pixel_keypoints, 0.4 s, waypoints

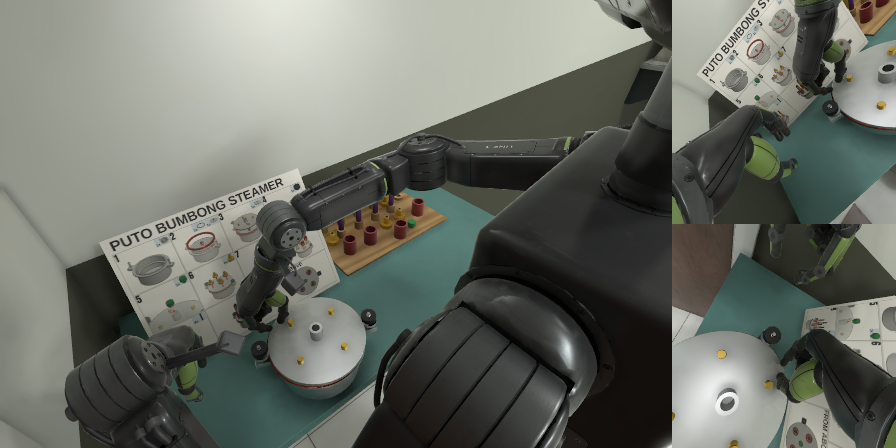R -117 192 658, 30 68 66, -89 46 -7, 2, tips 14 37 120, 15 64 123, 6 45 63, -10 43 56, -22 42 51. L -217 239 524, 6 78 62, 35 57 -75, 36, tips 15 -21 124, 24 -72 125, 7 -72 125, -10 -40 66, -21 -39 60. Base. Camera 1470, -6 -78 -62

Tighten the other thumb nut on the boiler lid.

R411598499445645498437652499t502509499i503483496m500500500r500500500l500500500 L332661499361752502360707496t500500500m500500500r500500500l500500500 B500500500
